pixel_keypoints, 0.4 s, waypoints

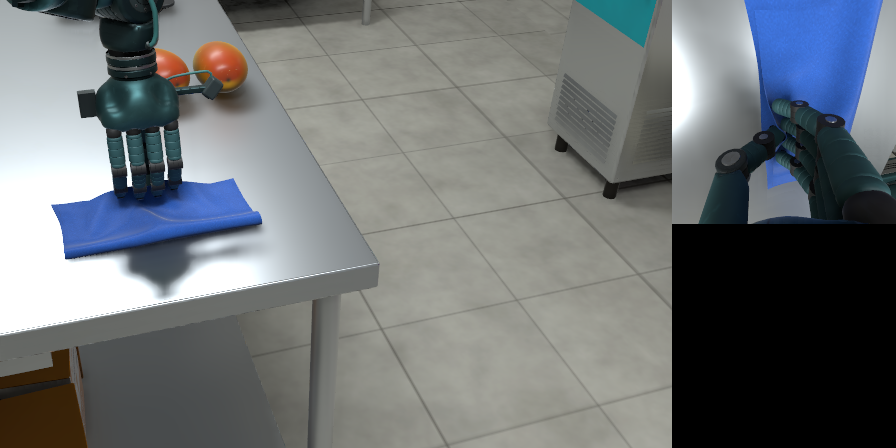R -245 -53 1136, 2 90 44, 33 41 -85, 0, tips 0 -9 146, 35 -3 145, 12 4 148, -12 4 148, -35 -3 145. Camera 1566, 4 -81 -59

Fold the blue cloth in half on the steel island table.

R300307502310434503312444503t500511495i500500500m500492496r500493497l500500500
